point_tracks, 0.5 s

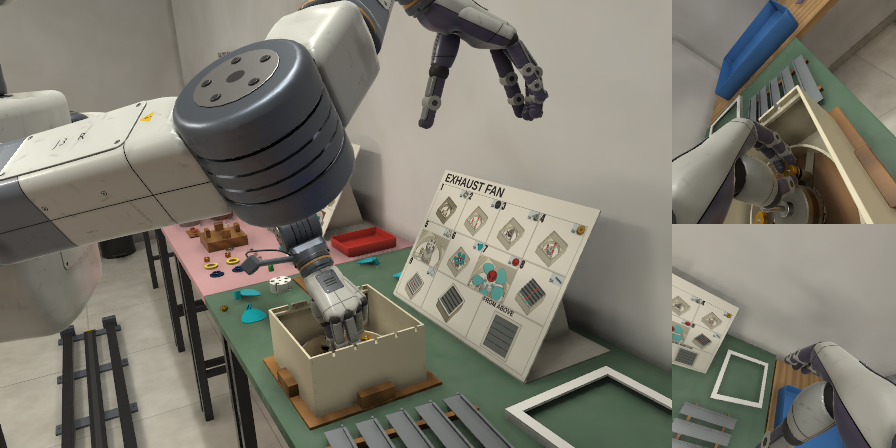R 161 -128 669, 8 95 29, 98 -13 14, 96, tips 15 -12 123, 21 106 124, 4 106 125, -13 107 122, -28 104 102. L 9 211 958, 20 93 31, -48 -18 86, 8, tips 15 -36 124, 24 -60 125, 6 -58 125, -9 -40 58, -21 -39 53. Base. Camera 1346, -8 -95 -29
0: (473.6, 1.3, 0.634)
1: (426.6, 117.0, 0.661)
2: (521.7, 107.0, 0.678)
3: (0.015, -0.012, 0.123)
4: (0.021, 0.106, 0.124)
5: (0.004, 0.106, 0.125)
6: (-0.013, 0.107, 0.122)
7: (-0.028, 0.104, 0.102)
10: (325.4, 285.7, 0.921)
11: (336.5, 347.7, 0.970)
12: (344.8, 354.0, 0.946)
13: (0.015, -0.036, 0.124)
14: (0.024, -0.060, 0.125)
15: (0.006, -0.058, 0.125)
16: (-0.009, -0.040, 0.058)
17: (-0.021, -0.039, 0.053)
base: (0.000, 0.000, 0.000)

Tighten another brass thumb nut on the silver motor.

0: (472.3, 0.8, 0.633)
1: (425.4, 116.7, 0.660)
2: (520.7, 106.5, 0.677)
10: (317.6, 287.3, 0.922)
11: (338.9, 348.1, 0.966)
12: (340.6, 353.9, 0.947)
13: (0.016, -0.049, 0.120)
14: (0.022, -0.052, 0.122)
15: (0.006, -0.051, 0.122)
16: (-0.010, -0.041, 0.057)
17: (-0.021, -0.040, 0.052)
